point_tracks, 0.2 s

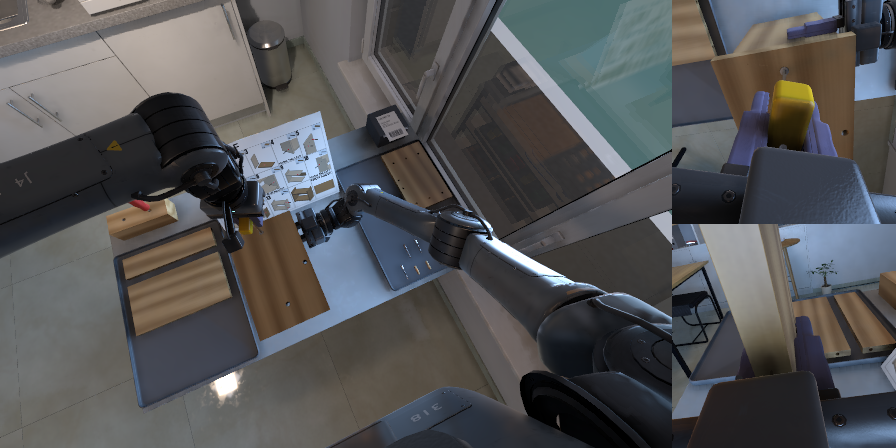R -159 47 782, -92 37 -15, -40 -87 29, 20. L -176 -10 589, 0 32 95, 100 -5 1, 26. Base. Camera 961, 0 -33 -94
0: (317.3, 223.7, 0.799)
1: (278.9, 247.0, 0.776)
2: (273.8, 233.8, 0.788)
10: (228.4, 193.7, 0.476)
11: (260.2, 217.8, 0.590)
12: (237.8, 218.8, 0.589)
base: (0.000, 0.000, 0.000)

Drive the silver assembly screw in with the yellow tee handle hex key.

0: (317.1, 223.6, 0.799)
1: (277.4, 243.6, 0.779)
2: (274.9, 237.0, 0.785)
10: (228.7, 194.1, 0.478)
11: (254.2, 218.4, 0.591)
12: (244.4, 218.9, 0.591)
